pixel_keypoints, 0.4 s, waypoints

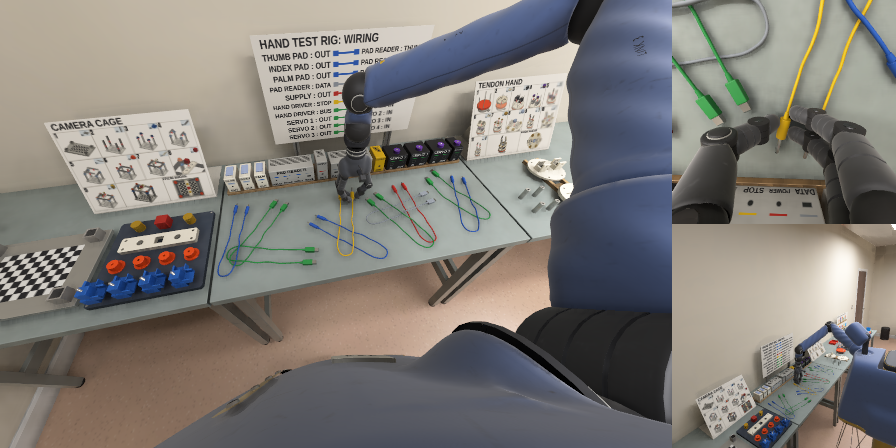R 63 -109 837, 1 61 79, -98 15 -10, 10, tips 0 -17 177, 15 16 178, -15 16 178. Base. Head -12 52. Camera 618, 0 -61 -79

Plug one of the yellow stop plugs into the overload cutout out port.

R518417500519454500513456501t500506499i500495498m500495498 B500500500
